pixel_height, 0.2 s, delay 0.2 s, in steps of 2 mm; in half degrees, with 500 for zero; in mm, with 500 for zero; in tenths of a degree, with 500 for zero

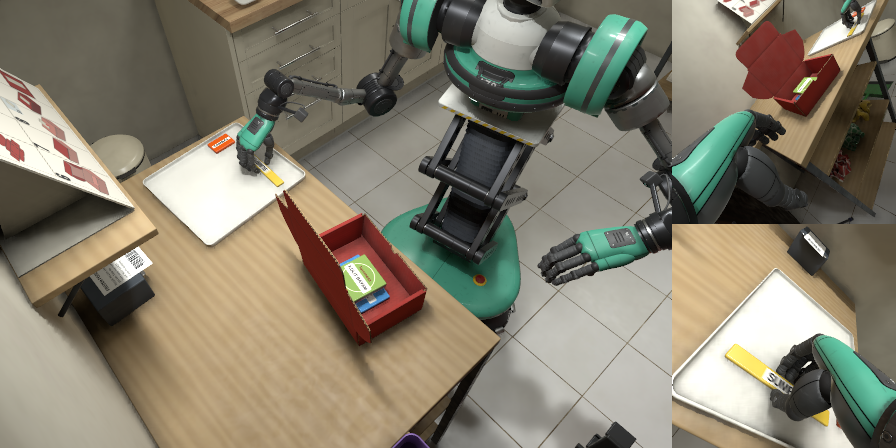R -222 946 912, 1 100 1, -72 1 -69, 21, tips 16 30 123, 21 65 125, 4 66 125, -12 63 122, -27 64 109. L 415 797 486, -25 97 -2, 97 25 5, 83, tips 15 2 124, 21 -96 126, 4 -95 126, -12 -96 121, -28 -97 106. Base. Camera 1785, -2 80 60, 100 3 0

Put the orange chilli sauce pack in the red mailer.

R260161424500500500502t500498500i500502500m500501500r500501500l500502500 L567267494500500500501t500500500i500501500r500500500l500500500 B500500500
